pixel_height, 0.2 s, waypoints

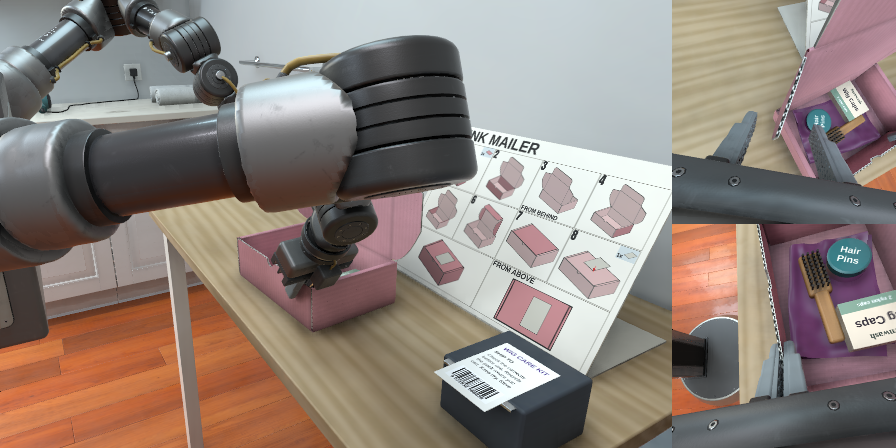R -62 369 736, -35 79 50, 82 0 58, 3. L -95 246 991, 61 79 -3, -5 0 -100, 60. Base. Camera 425, 0 34 94, 100 0 0

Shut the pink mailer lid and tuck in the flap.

R285287055500506501499 L286170178499514497494 B500500500
